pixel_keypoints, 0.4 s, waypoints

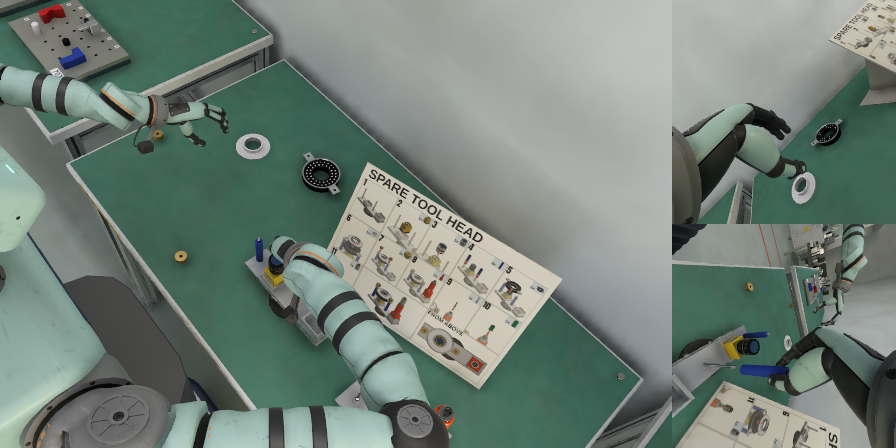R -72 65 999, 23 23 95, -73 -61 32, 5, tips 13 26 104, 13 50 105, 6 38 53. L -261 -189 1139, 35 43 84, -83 56 6, 43, tips 12 -11 105, 20 -67 105, 5 -67 105. Base. Camera 1080, 10 -55 -83

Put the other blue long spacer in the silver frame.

R438535505463557505456548504t501511496i502489496m500500500 L343313500t500500500m501500500 B500500500
